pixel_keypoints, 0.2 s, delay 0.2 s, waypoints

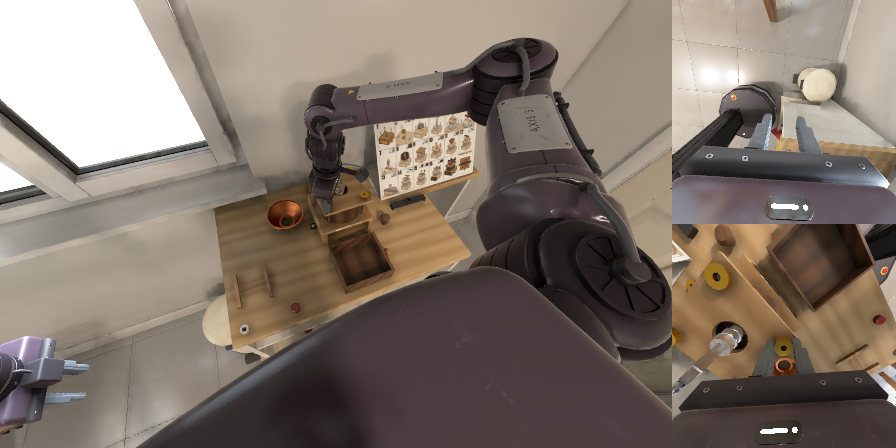R -23 -57 695, -1 56 83, -24 80 -54, 25. L -453 278 423, -1 55 83, -39 -77 51, 35. Base. Head -33 56. Camera 718, 0 -56 -83

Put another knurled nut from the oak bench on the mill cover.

R492422500497465488487472511 L160736497243712498238763498 B500500500 E503500
